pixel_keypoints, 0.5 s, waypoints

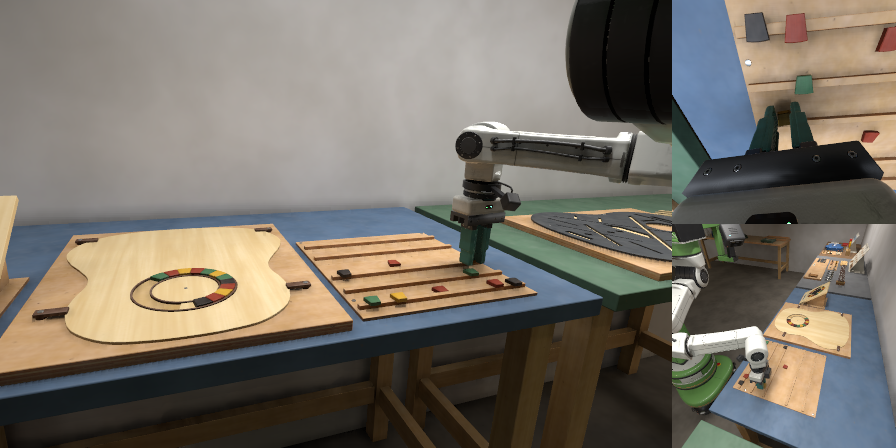R 271 65 840, -4 96 26, -89 9 -44, 21. Base. Camera 295, 4 -96 -27

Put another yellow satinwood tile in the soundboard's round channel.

R572437429570530436560536428 B500500500
